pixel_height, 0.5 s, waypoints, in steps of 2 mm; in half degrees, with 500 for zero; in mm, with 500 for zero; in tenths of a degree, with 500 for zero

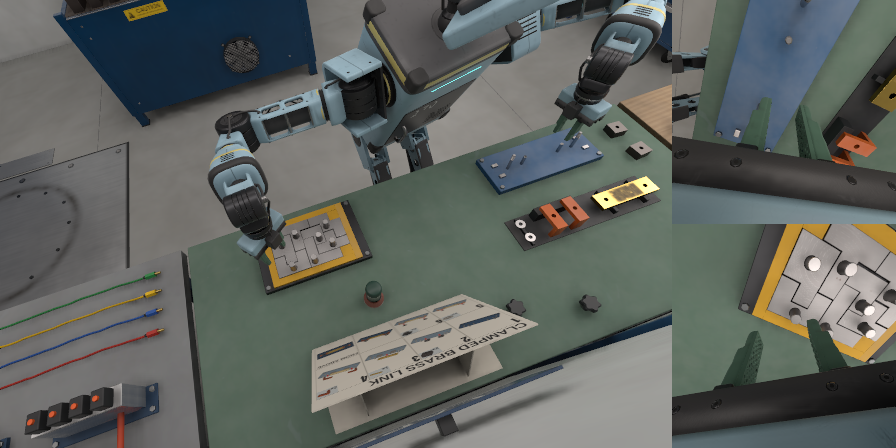R -238 751 374, 1 100 0, 54 -1 84, 50. L 575 748 707, 0 100 0, 51 0 -86, 28. Base. Camera 1754, -9 86 51, 99 10 0

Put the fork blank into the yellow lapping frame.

R255247514500501500509 L563131503499500500500 B500500500
